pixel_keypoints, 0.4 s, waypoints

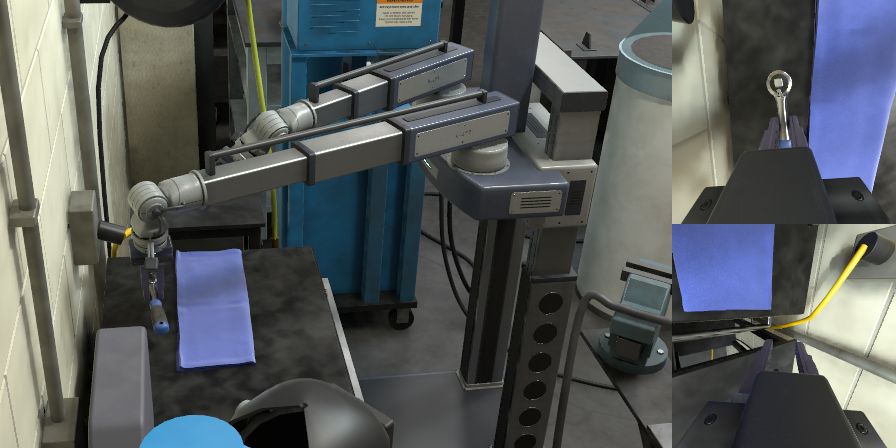R -311 -53 2109, -71 67 24, -69 -56 -47, 33. L -371 142 1891, -8 77 63, 96 -11 26, 15. Camera 1137, 4 -87 -50

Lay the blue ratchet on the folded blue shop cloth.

R399410500 L360520522367585520357586523
